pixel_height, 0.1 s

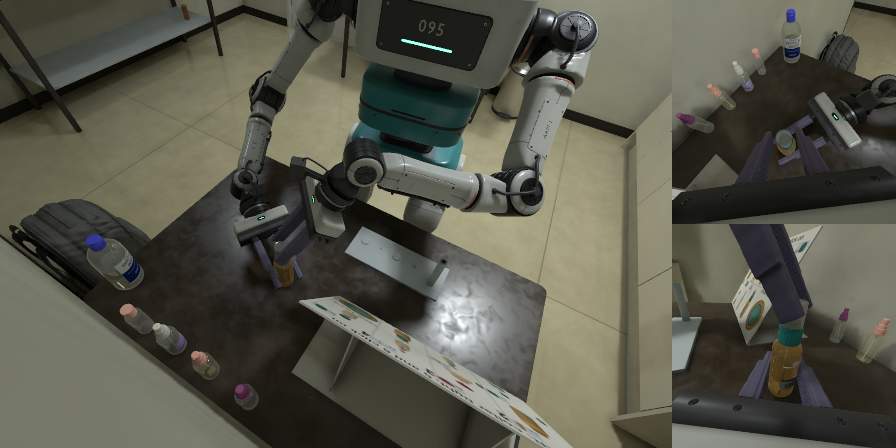R -70 659 343, 48 31 -82, -87 0 -50, 41. L -80 556 360, -56 82 -11, -20 0 98, 41. Base. Camera 695, 5 79 61, 100 -6 0

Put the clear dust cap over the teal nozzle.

R287278037500500500523 L280246140500500500500 B500500500
